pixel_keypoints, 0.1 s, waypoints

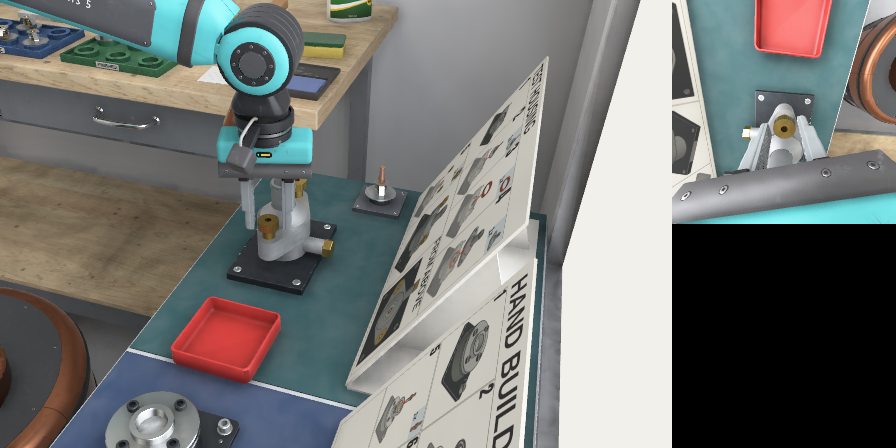R -87 -8 827, -3 82 58, -100 -1 -3, 36. Camera 569, 3 -82 -57

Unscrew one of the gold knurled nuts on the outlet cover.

R428367499441507474423474524
